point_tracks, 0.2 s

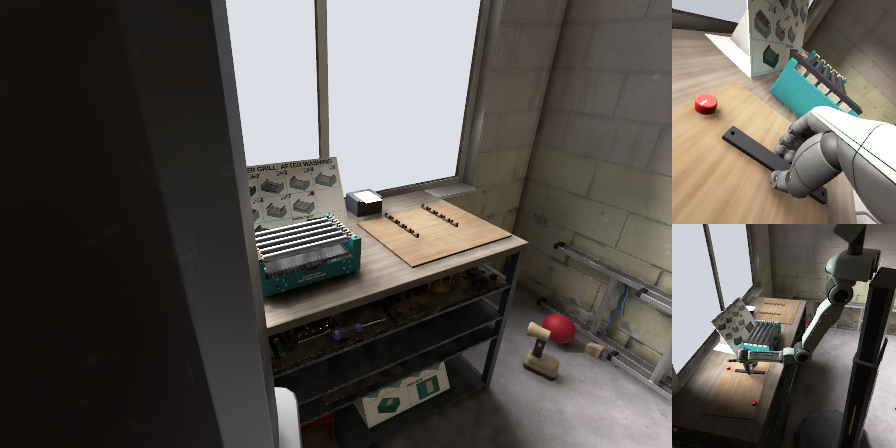R -406 189 991, 1 89 45, 86 -24 46, 25, tips 19 33 149, 31 79 151, 9 76 150, -14 48 79. Base. Camera 633, -1 -90 -44
0: (181.5, 253.9, 0.937)
1: (181.6, 293.1, 0.981)
2: (198.4, 287.8, 1.002)
3: (0.019, 0.033, 0.149)
4: (0.031, 0.079, 0.151)
5: (0.009, 0.076, 0.150)
6: (-0.014, 0.048, 0.079)
base: (0.000, 0.000, 0.000)

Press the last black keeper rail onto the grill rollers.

0: (181.4, 255.4, 0.939)
1: (183.2, 294.1, 0.984)
2: (196.8, 289.9, 1.001)
3: (0.019, 0.036, 0.149)
4: (0.031, 0.071, 0.150)
5: (0.008, 0.074, 0.150)
6: (-0.014, 0.049, 0.079)
